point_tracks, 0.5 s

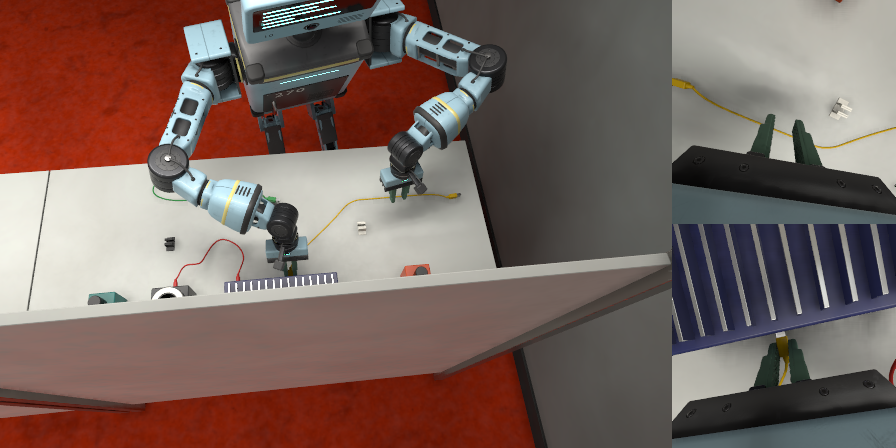R -130 137 1347, 2 69 72, -99 9 -5, 14. L 184 -82 1395, 2 54 84, -95 27 -14, 26. Base. Camera 1341, 3 -40 -92
0: (285.3, 242.9, 1.260)
1: (295.3, 270.3, 1.348)
2: (283.5, 271.4, 1.346)
10: (401.1, 169.7, 1.294)
11: (390.0, 197.4, 1.392)
12: (404.5, 193.4, 1.398)
base: (0.000, 0.000, 0.000)

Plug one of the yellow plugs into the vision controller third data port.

0: (285.4, 248.6, 1.255)
1: (292.9, 276.0, 1.342)
2: (285.9, 276.6, 1.341)
10: (401.1, 170.1, 1.294)
11: (390.0, 197.7, 1.392)
12: (404.4, 193.7, 1.398)
